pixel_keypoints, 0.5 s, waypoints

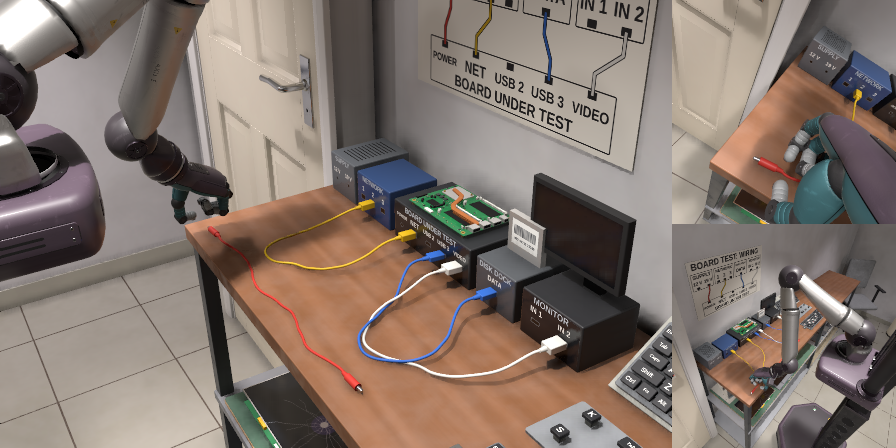R -229 -9 1303, -7 79 61, 84 -29 47, 11, tips 18 28 106, 18 66 108, 6 43 74, -10 41 66, -21 39 60. Base. Camera 637, -5 -88 -47

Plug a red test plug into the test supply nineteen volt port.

R377431525370518523389509525t500500500i500500500m500500499r500500499l500500500 B500500500
